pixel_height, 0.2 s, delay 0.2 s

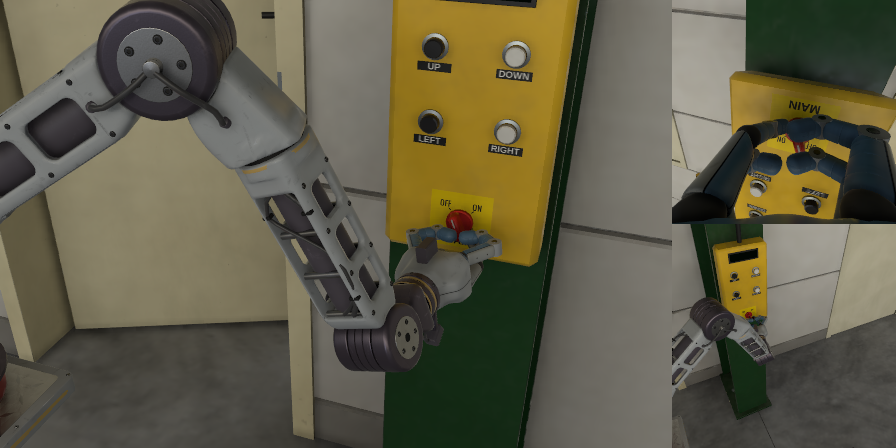R 177 526 875, 53 0 85, -84 17 52, 0, tips 1 0 147, 18 11 108, -18 11 108, -18 -11 108. Camera 726, 0 50 87, 100 0 0

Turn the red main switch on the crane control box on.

R465238198t501501499i500500500m500501501r500500500
